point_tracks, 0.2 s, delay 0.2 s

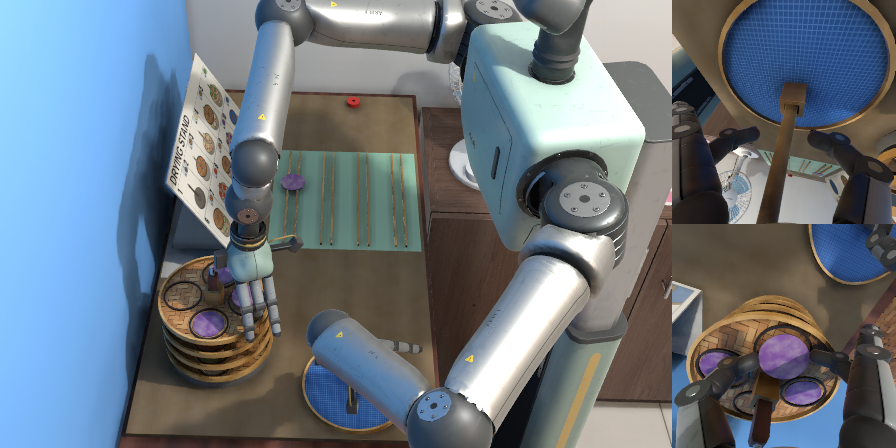R -158 132 1514, -8 72 69, 39 66 -64, 53, tips 0 -36 133, 23 89 140, 0 35 135, -23 82 143. L 43 248 1528, 18 26 95, -98 2 18, 50, tips 0 34 131, 23 -99 132, 0 -33 132, -23 -102 129. Camera 1332, 2 -71 -71
0: (246.9, 249.9, 1.432)
1: (239.4, 282.8, 1.538)
2: (252.9, 312.2, 1.491)
3: (0.000, -0.036, 0.133)
4: (0.023, 0.089, 0.140)
5: (0.000, 0.035, 0.135)
6: (-0.023, 0.082, 0.143)
10: (348.2, 353.8, 1.414)
11: (340.0, 361.6, 1.534)
12: (378.5, 361.9, 1.522)
13: (0.000, 0.034, 0.131)
14: (0.023, -0.099, 0.132)
15: (0.000, -0.033, 0.132)
16: (-0.023, -0.102, 0.129)

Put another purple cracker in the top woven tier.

0: (250.1, 237.9, 1.437)
1: (241.9, 270.8, 1.544)
2: (256.6, 301.2, 1.494)
3: (0.000, -0.038, 0.136)
4: (0.023, 0.090, 0.140)
5: (0.000, 0.036, 0.138)
6: (-0.023, 0.083, 0.142)
10: (348.2, 353.9, 1.414)
11: (339.9, 361.7, 1.534)
12: (378.5, 362.0, 1.522)
13: (0.000, 0.034, 0.130)
14: (0.023, -0.103, 0.129)
16: (-0.023, -0.103, 0.128)
